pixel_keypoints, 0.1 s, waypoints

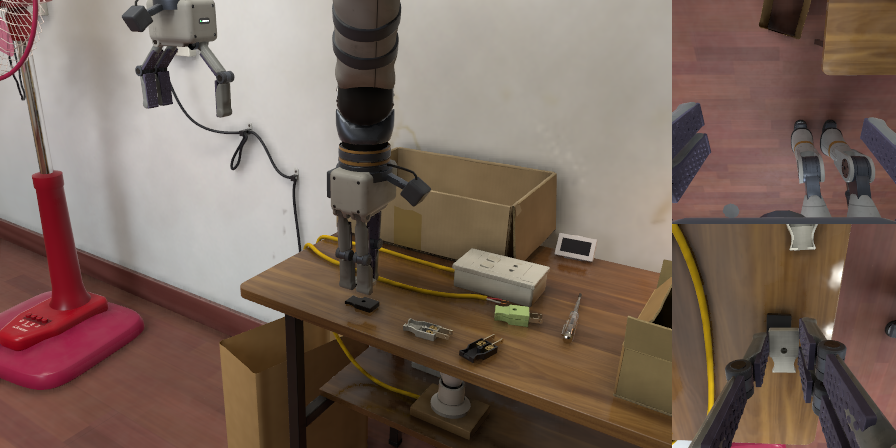R 36 64 812, 1 93 38, -55 32 -77, 24. L -203 -157 859, 0 93 36, 82 21 -54, 120. Camera 910, 0 -93 -37

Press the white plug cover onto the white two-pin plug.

R583472437582603428575613449 L346195499390339500321323500
